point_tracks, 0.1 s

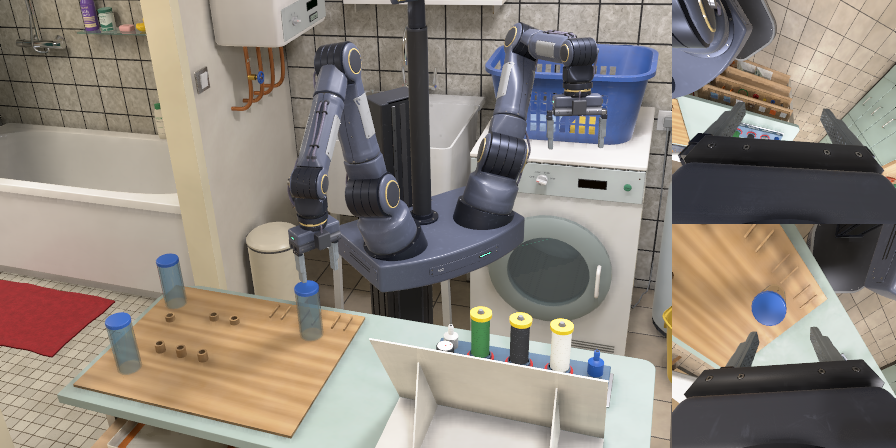R -40 108 1792, 9 88 46, 84 -31 44, 74. L 597 -200 1928, 5 96 28, 99 -1 -14, 110. Base. Camera 1125, -8 -88 -47
0: (312.5, 223.8, 1.737)
1: (300.1, 276.5, 1.771)
2: (334.8, 262.6, 1.813)
10: (576.3, 94.2, 1.894)
11: (601.7, 141.9, 1.919)
12: (547.7, 143.3, 1.937)
base: (0.000, 0.000, 0.000)

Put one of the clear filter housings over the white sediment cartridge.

0: (299.6, 227.2, 1.753)
1: (288.3, 279.9, 1.785)
2: (320.9, 264.6, 1.834)
10: (576.2, 94.2, 1.894)
11: (601.6, 141.9, 1.919)
12: (547.7, 143.3, 1.938)
